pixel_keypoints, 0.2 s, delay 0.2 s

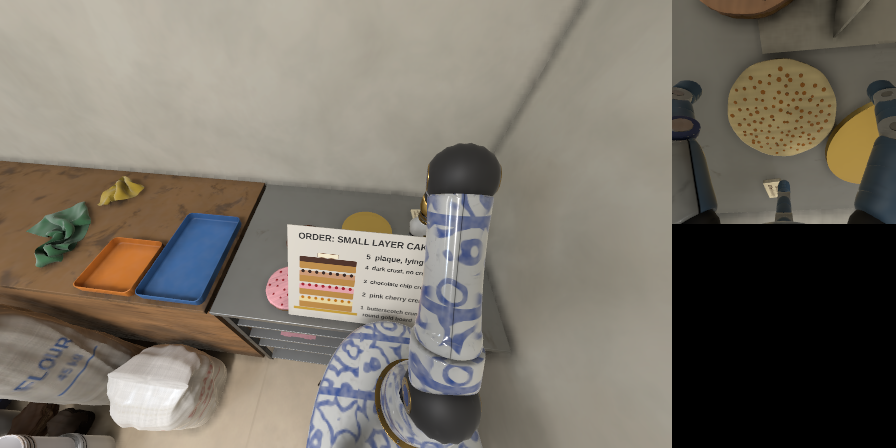R 282 79 843, 0 64 77, -75 -51 42, 142, tips 0 -97 138, 84 49 137, -84 49 137. Base. Camera 754, 0 -63 -77

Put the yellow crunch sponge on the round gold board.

R584510536595559534556522531t500507504i488493506m512493506 B500500500
